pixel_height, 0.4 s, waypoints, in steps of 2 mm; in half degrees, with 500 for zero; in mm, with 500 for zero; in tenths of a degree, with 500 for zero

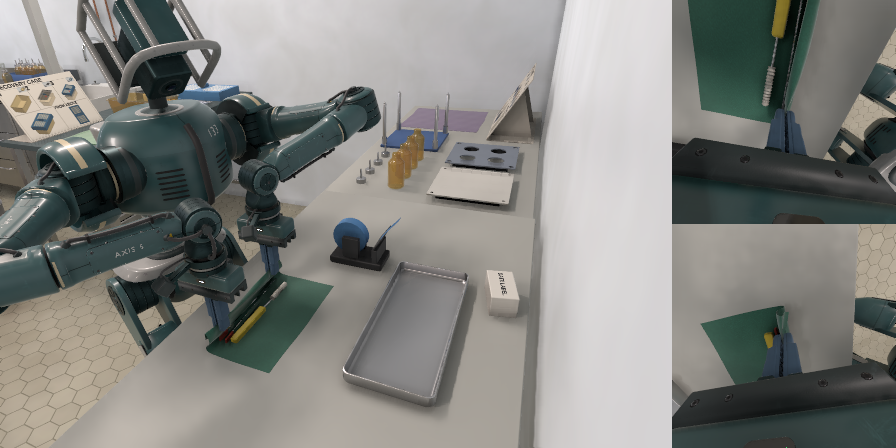R -234 520 605, 0 100 0, -91 0 40, 2. L -163 520 774, 0 100 0, -91 0 40, 2. Base. Camera 1440, -2 48 88, 100 5 0

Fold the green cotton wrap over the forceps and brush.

R225324458500500500501 L277269458500500501502 B500500500
